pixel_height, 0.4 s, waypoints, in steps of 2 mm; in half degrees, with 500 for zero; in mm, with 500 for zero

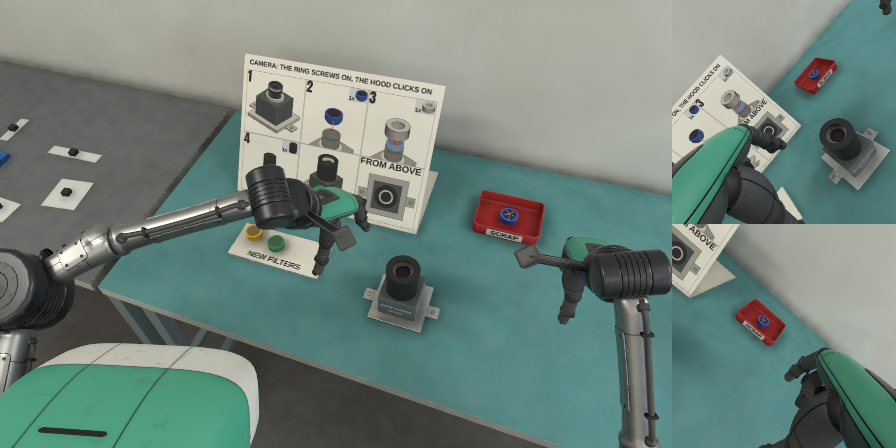R 305 674 419, 0 100 0, 28 0 96, 53, tips 15 0 124, 15 93 126, 7 43 74, -10 40 66, -21 39 60. L -31 648 501, 1 100 1, -62 1 -78, 96, tips 15 12 123, 24 -102 126, 6 -106 125, -10 -40 66, -22 -39 59. Camera 1636, -5 77 64, 100 6 0

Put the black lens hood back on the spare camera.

R564288481500500500501t500500500i500501500m500500500r500500500l500500500 L249250494499467501500t500500501i500496498m500500500r500500500l500500500
